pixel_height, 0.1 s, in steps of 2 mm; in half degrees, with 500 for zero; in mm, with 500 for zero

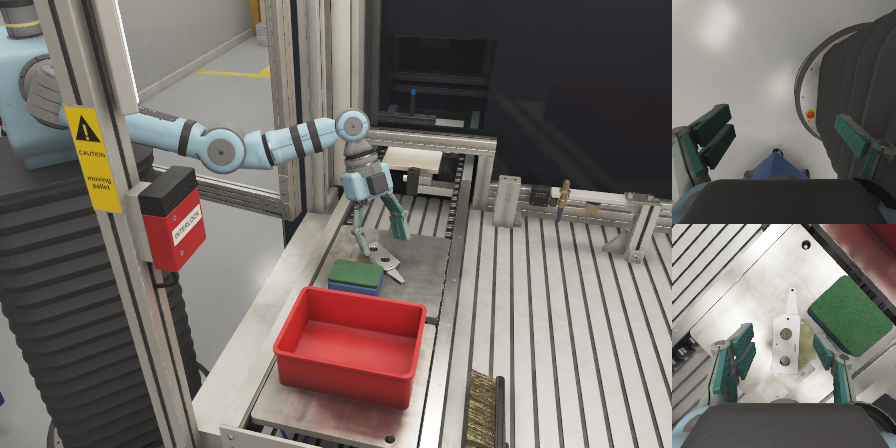R 84 593 875, 26 92 -30, -85 7 -52, 75. L -718 1007 1343, 5 99 11, 47 8 -88, 120. Camera 1595, -1 53 84, 100 1 0

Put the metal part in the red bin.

R381243496502499502493 L109268294
